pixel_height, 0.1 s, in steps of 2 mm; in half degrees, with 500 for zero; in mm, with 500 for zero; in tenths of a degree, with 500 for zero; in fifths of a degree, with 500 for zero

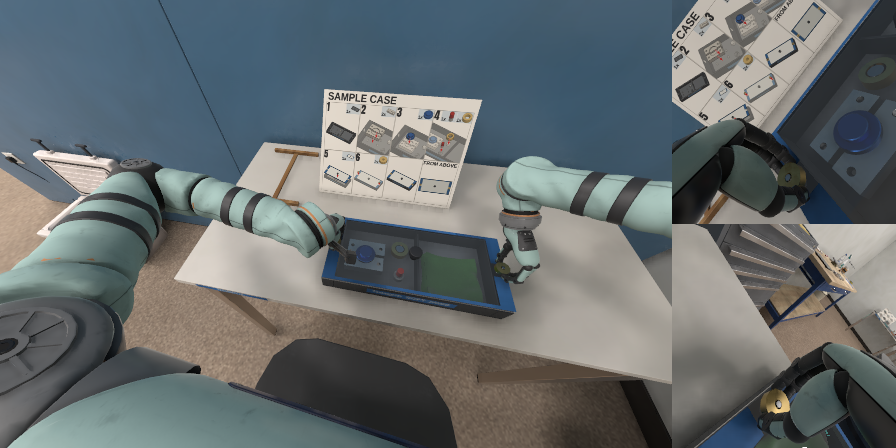R 372 476 219, 0 100 0, 10 0 -99, 22, tips 13 19 104, 18 53 105, 4 54 105. L -11 477 299, -1 100 0, -32 0 -95, 22, tips 13 -21 104, 18 -56 105, 3 -57 105. Base. Head 14 49. Camera 1400, -2 80 59, 100 2 0

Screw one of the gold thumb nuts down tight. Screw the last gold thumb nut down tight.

R504268462500519500485t502521494i499486495m500492497 L335240462500519500485t501481494i499513496m501507497 B500500500
